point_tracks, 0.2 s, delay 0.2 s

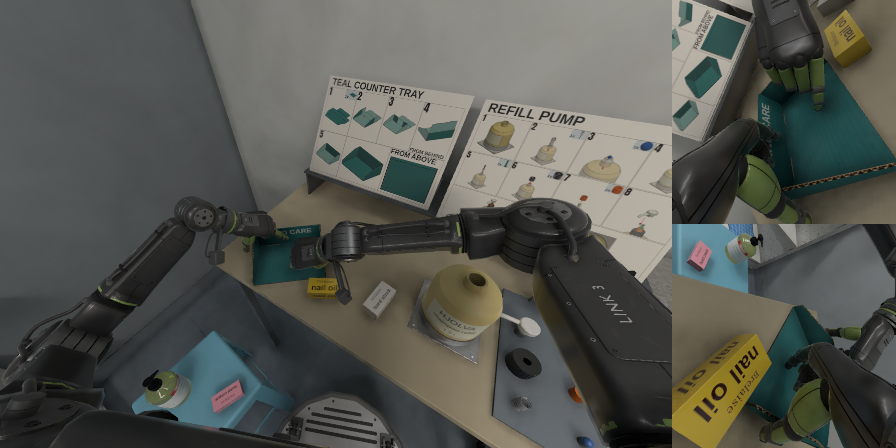R -69 107 630, 5 22 97, -99 11 3, 57, tips 15 -2 125, 15 96 126, 7 44 74, -10 41 66, -22 39 59. L -203 57 659, -6 49 87, -93 28 -22, 71, tips 15 12 123, 16 -105 124, 6 -43 74, -10 -40 67, -22 -39 60. Base. Head 8 45. Camera 1341, 0 -71 -71
0: (302.1, 258.0, 0.513)
1: (324.1, 259.5, 0.629)
2: (297.1, 262.3, 0.631)
3: (0.015, -0.002, 0.125)
4: (0.015, 0.096, 0.126)
5: (0.007, 0.044, 0.074)
6: (-0.010, 0.041, 0.066)
7: (-0.022, 0.039, 0.059)
10: (255.9, 222.2, 0.555)
11: (250.4, 246.9, 0.649)
12: (281.4, 237.7, 0.669)
13: (0.015, 0.012, 0.123)
14: (0.016, -0.105, 0.124)
15: (0.006, -0.043, 0.074)
16: (-0.010, -0.040, 0.067)
17: (-0.022, -0.039, 0.060)
base: (0.000, 0.000, 0.000)
head: (0.138, 0.786)

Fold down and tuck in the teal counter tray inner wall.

0: (302.3, 262.6, 0.521)
1: (325.1, 263.7, 0.635)
2: (299.3, 267.4, 0.639)
4: (0.027, 0.092, 0.127)
7: (-0.021, 0.039, 0.059)
10: (257.8, 222.2, 0.572)
11: (250.3, 251.1, 0.656)
12: (282.4, 241.3, 0.682)
14: (0.004, -0.118, 0.115)
15: (0.006, -0.043, 0.073)
16: (-0.011, -0.039, 0.065)
17: (-0.021, -0.039, 0.059)
head: (0.136, 0.786)
